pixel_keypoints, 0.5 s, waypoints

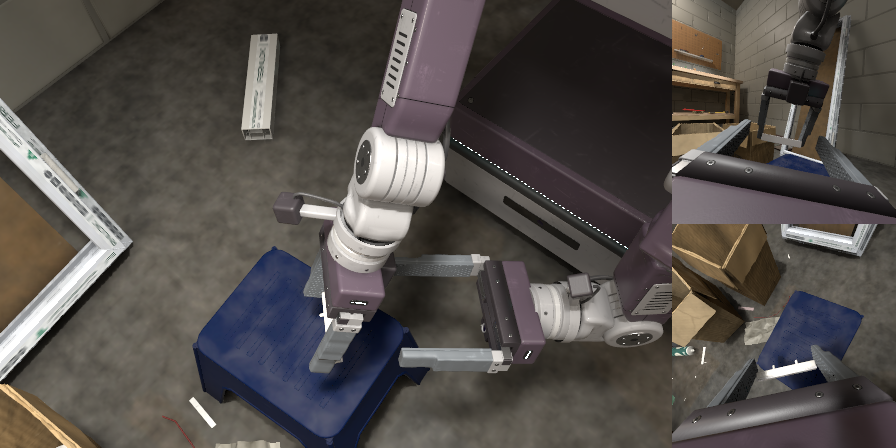R -20 117 784, -29 64 71, -9 -76 64, 91. L 79 97 761, -100 -2 -8, -4 -76 65, 110. Camera 1049, -9 -49 -87

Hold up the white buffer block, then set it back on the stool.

R529548480504701487500590482 L656631503548562502559706501
